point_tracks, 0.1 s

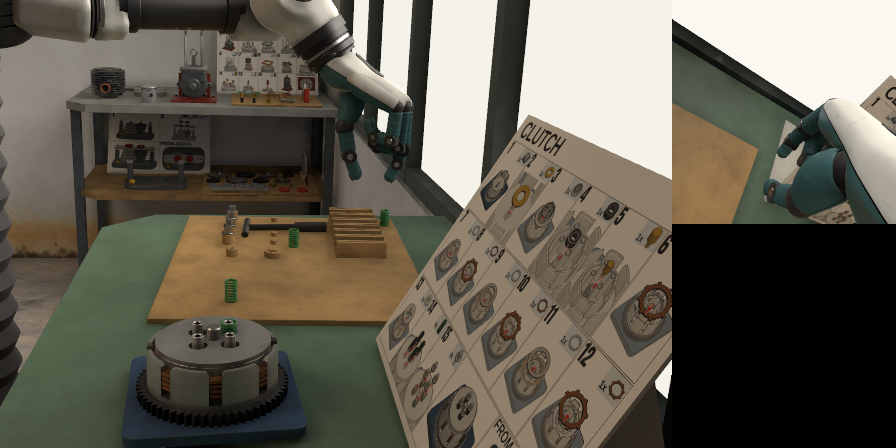R 44 -64 925, -5 97 25, 100 5 0, 14, tips 15 26 125, 15 67 126, 7 43 74, -10 41 66, -21 39 59. Base. Camera 1175, 4 -96 -28
0: (379.2, 65.0, 0.895)
1: (358.2, 167.8, 0.925)
2: (386.8, 169.3, 0.925)
3: (0.015, 0.026, 0.125)
4: (0.015, 0.067, 0.126)
5: (0.007, 0.043, 0.074)
6: (-0.010, 0.041, 0.066)
7: (-0.021, 0.039, 0.059)
base: (0.000, 0.000, 0.000)

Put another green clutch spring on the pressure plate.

0: (378.6, 64.7, 0.894)
1: (357.9, 167.6, 0.924)
2: (386.3, 169.0, 0.924)
3: (0.015, 0.026, 0.124)
5: (0.006, 0.044, 0.073)
base: (-0.001, -0.002, 0.119)
